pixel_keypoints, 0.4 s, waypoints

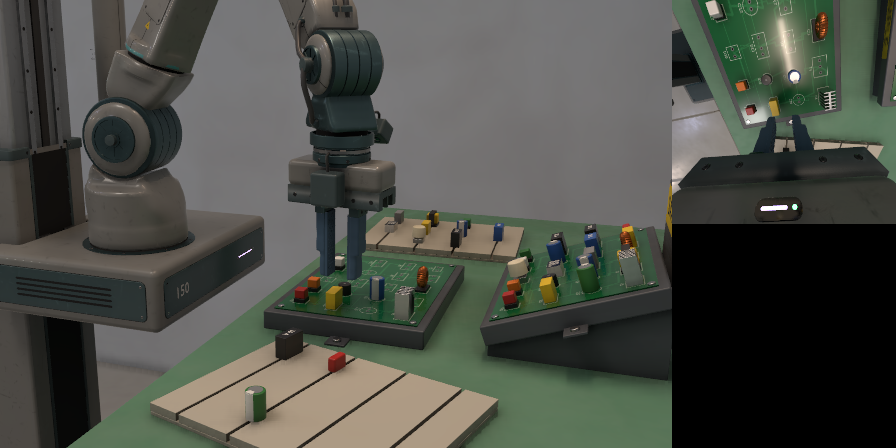R 6 47 845, -1 97 25, 90 11 -43, 23. Camera 327, 1 -97 -24

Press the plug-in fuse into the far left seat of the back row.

R507462350488633361524647349
